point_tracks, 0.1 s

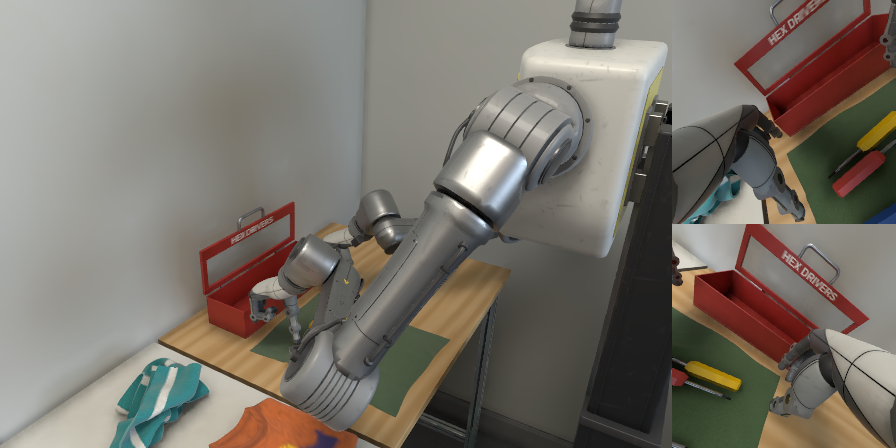R -7 133 1360, -2 91 42, -85 -24 47, 38, tips 14 21 135, 24 83 137, 6 67 130, -12 71 129. L -130 217 1177, -2 90 43, 84 24 -48, 71, tips 9 10 133, 16 -107 136, 6 -47 80, -10 -43 72. Base. Camera 1570, 1 -91 -42
0: (333.1, 233.3, 1.309)
1: (342.2, 280.3, 1.346)
2: (322.3, 273.5, 1.374)
3: (0.014, 0.021, 0.135)
4: (0.024, 0.083, 0.137)
5: (0.006, 0.067, 0.130)
6: (-0.012, 0.071, 0.129)
10: (272.5, 276.2, 1.125)
11: (291.5, 331.8, 1.155)
12: (257.9, 317.6, 1.199)
13: (0.009, 0.010, 0.133)
14: (0.016, -0.107, 0.136)
15: (0.006, -0.047, 0.080)
16: (-0.010, -0.043, 0.072)
base: (0.000, 0.000, 0.000)

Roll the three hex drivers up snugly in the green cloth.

0: (333.1, 233.3, 1.309)
1: (347.2, 282.0, 1.340)
2: (317.5, 271.9, 1.381)
3: (0.010, -0.008, 0.133)
4: (0.017, 0.109, 0.135)
5: (0.006, 0.047, 0.087)
6: (-0.011, 0.041, 0.082)
10: (272.5, 276.2, 1.126)
11: (291.4, 331.7, 1.155)
12: (258.0, 317.5, 1.199)
14: (0.016, -0.112, 0.134)
15: (0.007, -0.047, 0.081)
